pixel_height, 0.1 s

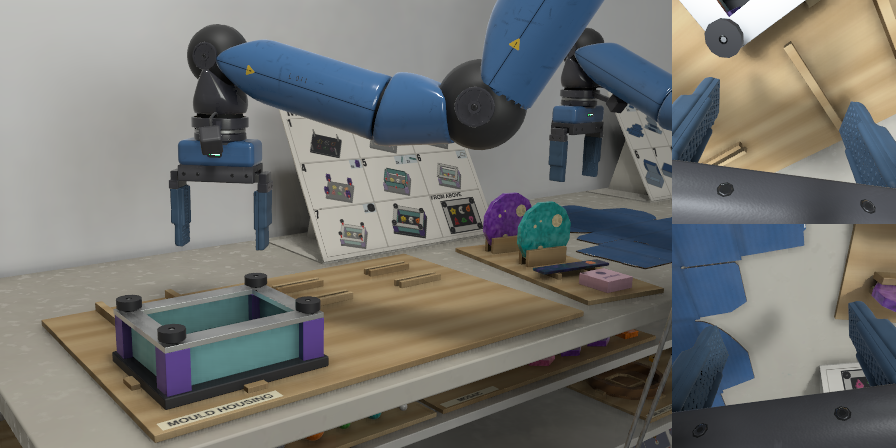R 444 204 1402, 0 100 0, -77 0 -63, 94. L -143 221 937, -1 100 -1, -99 -1 16, 94. Base. Camera 345, 0 21 98, 100 -1 0

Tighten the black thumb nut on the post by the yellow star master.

R573171141 L249228123501468499500 B500500500
